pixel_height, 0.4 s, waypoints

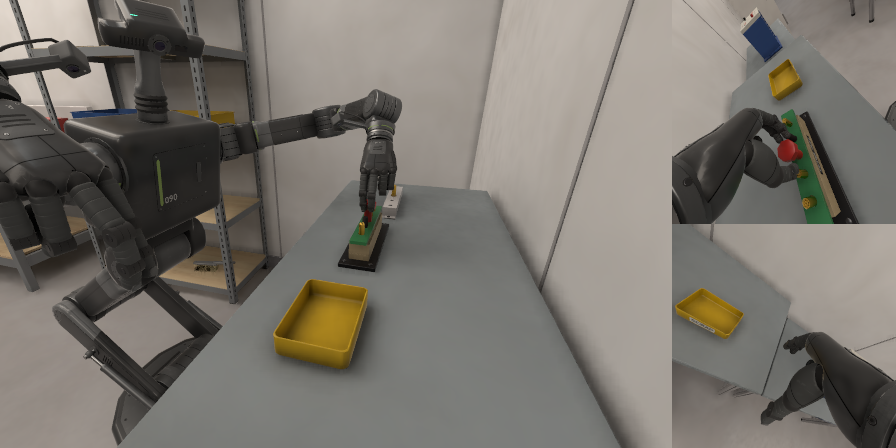R -224 144 253, 0 100 0, 93 0 -36, 96, tips 15 -12 123, 23 106 124, 6 106 125, -10 40 66, -21 39 60. L 76 242 678, 0 100 0, 16 0 99, 41, tips 15 -19 124, 24 -74 125, 6 -75 125, -10 -40 66, -21 -39 60. Base. Camera 351, 0 40 92, 100 0 0

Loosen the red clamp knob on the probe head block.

R090255208t500500500i500500500m500500500r500500501l500500500 L368201110500523500466t501471492i499515497m500515496r500500498l501500498
